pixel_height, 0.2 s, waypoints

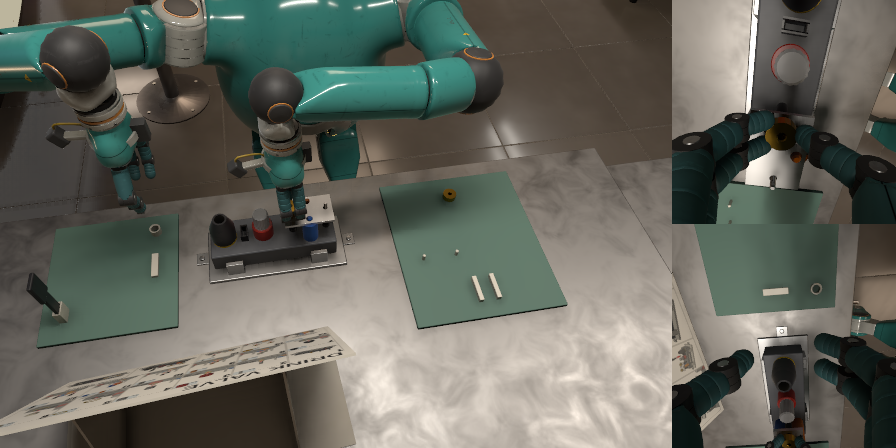R -292 615 493, 1 100 1, -14 0 99, 48, tips 0 -33 146, 12 32 146, -12 32 147. L -74 695 524, 0 100 0, -26 0 96, 16, tips 0 17 145, 12 -16 146, -12 -17 146. Base. Camera 821, 1 82 57, 100 -1 0

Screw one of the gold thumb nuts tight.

R139187205500500500501t500500500i500499500m500500500 L289203125500516500485t500489496i500506498m500508498 B500500500
